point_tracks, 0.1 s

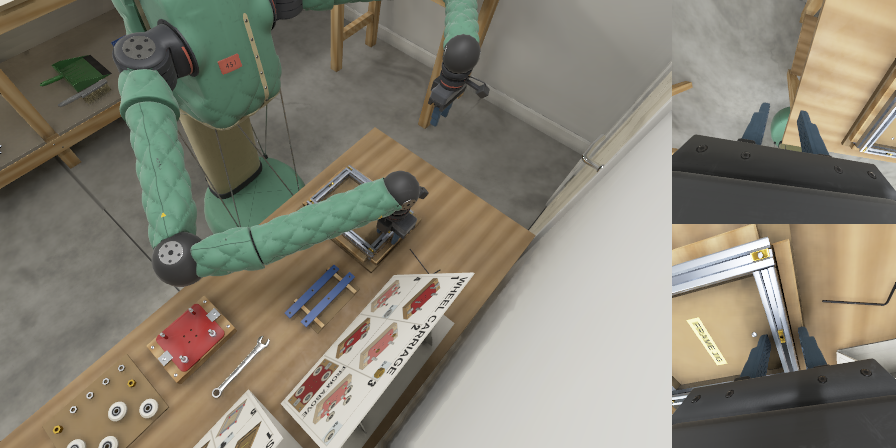R 140 27 1056, -2 49 87, 73 60 -32, 40. L 300 -310 1128, -2 49 87, -68 63 -37, 40. Base. Camera 974, 2 -49 -87
0: (393.3, 210.0, 0.952)
1: (378.3, 226.5, 1.066)
2: (395.5, 239.9, 1.046)
10: (450.2, 82.5, 1.023)
11: (432.6, 121.4, 1.117)
12: (444.6, 110.5, 1.139)
base: (0.000, 0.000, 0.000)

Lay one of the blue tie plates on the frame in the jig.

0: (393.6, 207.4, 0.940)
1: (378.5, 224.4, 1.054)
2: (395.8, 237.9, 1.034)
10: (450.2, 82.4, 1.023)
11: (432.5, 121.4, 1.116)
12: (444.5, 110.4, 1.139)
